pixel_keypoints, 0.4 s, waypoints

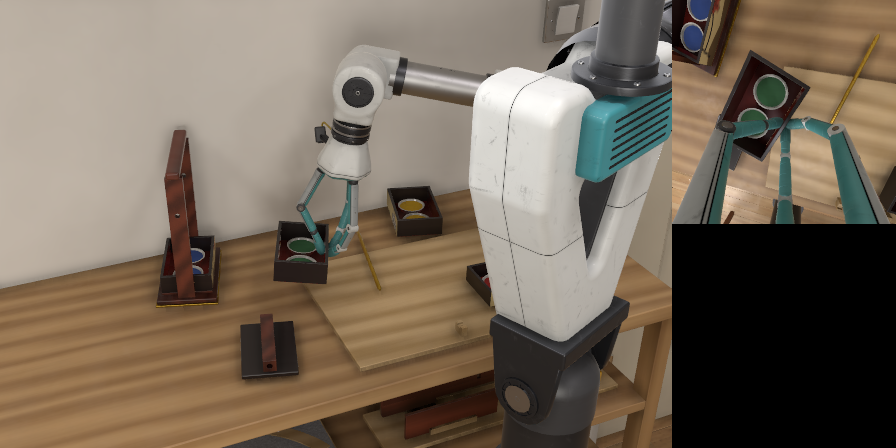R -14 41 1505, -17 86 49, 99 14 9, 0, tips 0 -7 199, 3 5 199, -4 5 198. Base. Camera 878, -1 -87 -50

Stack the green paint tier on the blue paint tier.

R425419542400510537432515541t500526489i473481483m528482484
